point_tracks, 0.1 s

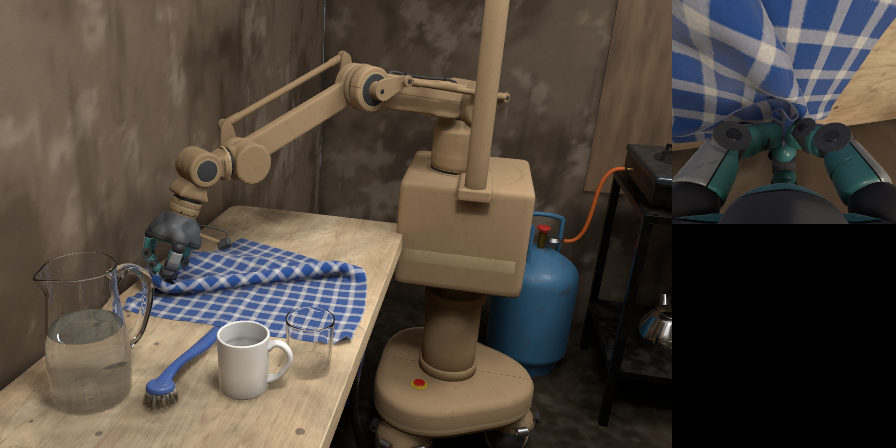R -343 92 1262, -34 93 9, -49 -10 -86, 2, tips 0 -13 114, 10 6 114, -9 5 113. Camera 592, 4 -94 -35
0: (181.8, 212.5, 1.251)
1: (166.3, 269.3, 1.272)
2: (158.1, 268.9, 1.252)
3: (0.000, -0.013, 0.114)
4: (0.010, 0.006, 0.114)
5: (-0.009, 0.005, 0.113)

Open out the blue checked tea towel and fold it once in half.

0: (182.4, 215.5, 1.248)
1: (165.5, 272.2, 1.266)
2: (159.1, 272.2, 1.248)
3: (0.000, -0.005, 0.109)
4: (-0.001, -0.001, 0.102)
5: (0.001, -0.001, 0.102)
